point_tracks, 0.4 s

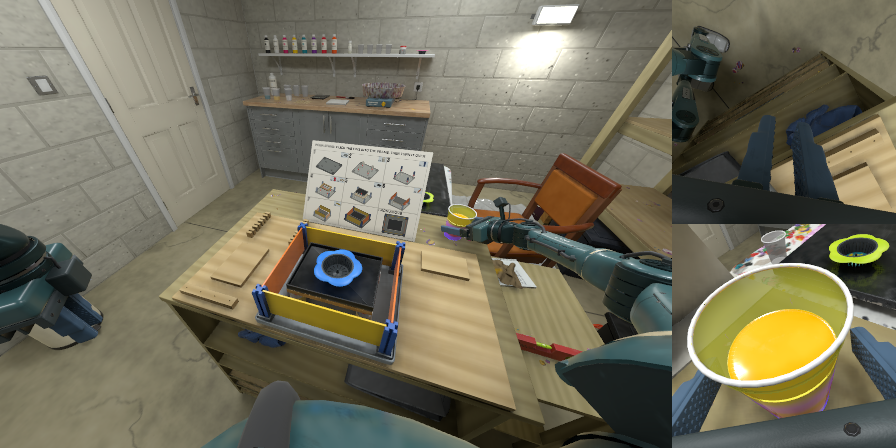R 417 0 776, -43 -15 89, 88 -29 37, 104. L -377 154 339, 0 79 61, -47 -54 70, 16. Base. Head -13 38. Camera 530, 0 -79 -62
0: (491.9, 229.1, 0.669)
1: (442.9, 228.3, 0.753)
2: (467.2, 217.9, 0.799)
10: (15.9, 273.5, 0.265)
11: (89.3, 315.3, 0.351)
12: (81.9, 335.8, 0.326)
base: (0.000, 0.000, 0.000)
head: (-0.225, 0.664)

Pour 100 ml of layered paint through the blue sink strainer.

0: (490.7, 229.0, 0.673)
1: (442.1, 228.2, 0.757)
2: (466.5, 217.8, 0.803)
10: (15.8, 273.5, 0.265)
11: (89.2, 315.3, 0.351)
12: (81.8, 335.9, 0.326)
